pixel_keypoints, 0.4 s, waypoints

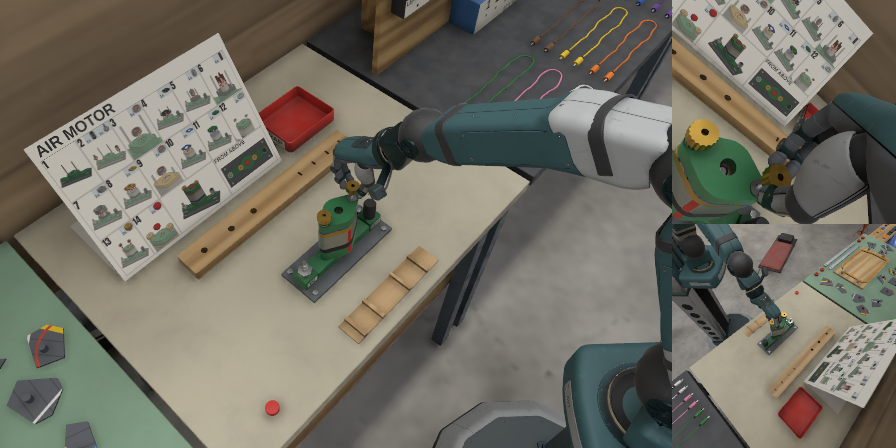R 29 -66 1008, -3 56 83, -71 -59 38, 17, tips 15 30 124, 21 62 125, 4 62 125. Base. Camera 964, 0 -58 -82

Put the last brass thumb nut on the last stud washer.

R518374503520449505511438499t501514496i499491497m501495498 B500500500
